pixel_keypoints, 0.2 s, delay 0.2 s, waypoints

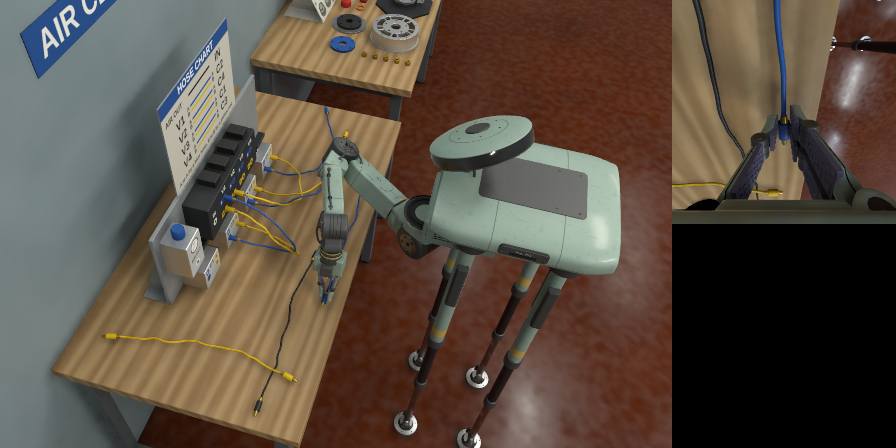R -28 198 1767, -10 78 62, 96 23 -14, 15. Base. Camera 1528, 4 -64 -76

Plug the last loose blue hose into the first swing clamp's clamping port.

R481545485473588487479593486 B500499500
